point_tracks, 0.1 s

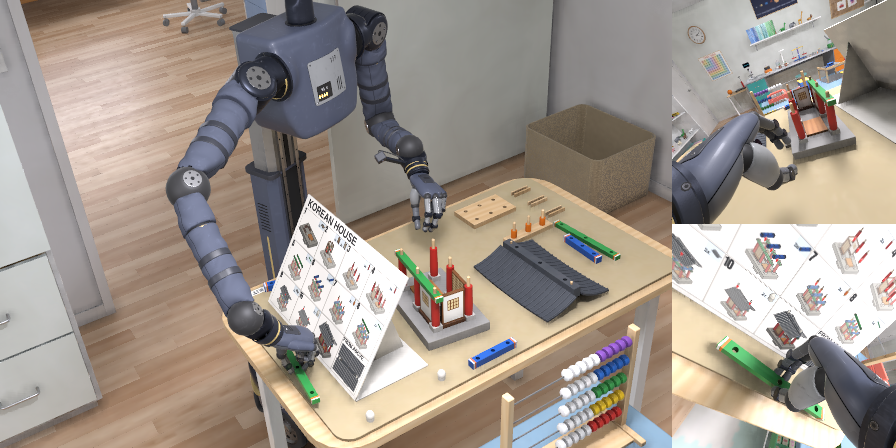R -80 312 1767, 8 83 54, 88 -31 34, 13, tips 15 27 125, 23 55 125, 6 54 126, -10 41 57, -22 41 52. L 223 4 2048, -4 99 10, -47 -11 88, 31, tips 15 -23 124, 23 -69 125, 6 -70 125, -10 -40 66, -21 -39 59. Base. Camera 1263, -9 -83 -55
0: (292.4, 322.4, 1.702)
1: (291.9, 366.8, 1.761)
2: (305.3, 361.2, 1.773)
3: (0.015, 0.027, 0.125)
4: (0.023, 0.055, 0.125)
5: (0.006, 0.054, 0.126)
6: (-0.010, 0.041, 0.057)
7: (-0.022, 0.041, 0.052)
10: (424.5, 177.9, 2.036)
11: (416.3, 223.5, 2.071)
12: (427.5, 225.8, 2.026)
13: (0.015, -0.023, 0.124)
14: (0.023, -0.069, 0.125)
15: (0.006, -0.070, 0.125)
16: (-0.010, -0.040, 0.066)
17: (-0.021, -0.039, 0.059)
base: (0.000, 0.000, 0.000)

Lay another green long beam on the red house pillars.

0: (290.5, 314.2, 1.691)
1: (292.7, 358.1, 1.753)
2: (300.9, 354.7, 1.760)
3: (0.017, 0.044, 0.120)
4: (0.022, 0.047, 0.122)
5: (0.006, 0.045, 0.121)
6: (-0.010, 0.042, 0.057)
7: (-0.021, 0.041, 0.052)
10: (424.4, 177.8, 2.035)
11: (416.2, 223.5, 2.070)
12: (427.5, 225.8, 2.026)
17: (-0.021, -0.039, 0.060)
